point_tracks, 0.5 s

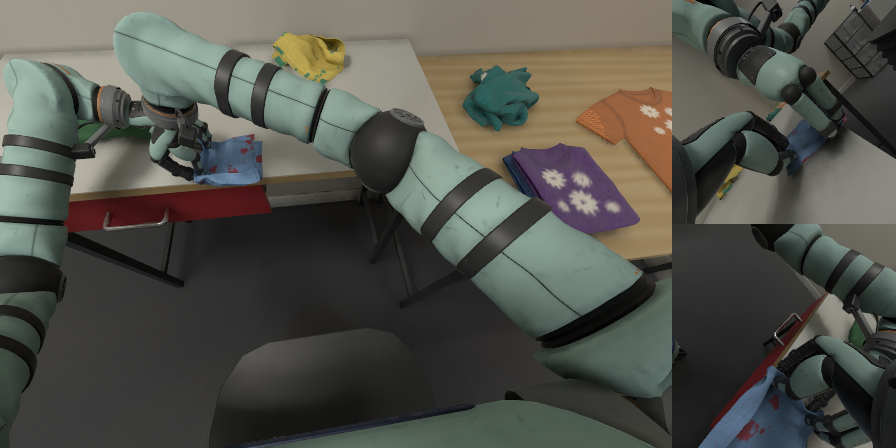R -252 -93 453, 24 40 89, -96 22 16, 0, tips 14 36 103, 18 47 105, 4 47 105. L -262 -153 480, 41 34 84, -90 28 33, 0, tips 16 -38 102, 16 -50 105, 5 -47 104. Base. Head -8 50. Camera 1245, 4 -44 -90
0: (135.3, 123.2, 0.346)
1: (202.5, 171.2, 0.451)
2: (193.0, 173.9, 0.454)
3: (0.014, 0.036, 0.103)
4: (0.018, 0.047, 0.105)
5: (0.004, 0.047, 0.105)
10: (132.1, 96.5, 0.379)
11: (196.8, 146.2, 0.483)
12: (204.2, 142.2, 0.477)
13: (0.016, -0.038, 0.102)
14: (0.016, -0.050, 0.105)
15: (0.005, -0.047, 0.104)
base: (0.000, 0.000, 0.000)
head: (-0.139, 0.872)

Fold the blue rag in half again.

0: (138.2, 125.7, 0.343)
1: (203.5, 173.9, 0.449)
2: (193.7, 176.4, 0.452)
3: (0.017, 0.065, 0.086)
4: (0.016, 0.024, 0.093)
5: (0.004, 0.036, 0.099)
10: (132.7, 98.4, 0.377)
11: (197.4, 147.9, 0.481)
12: (204.9, 143.9, 0.475)
13: (0.017, -0.063, 0.087)
14: (0.017, -0.029, 0.095)
15: (0.004, -0.039, 0.100)
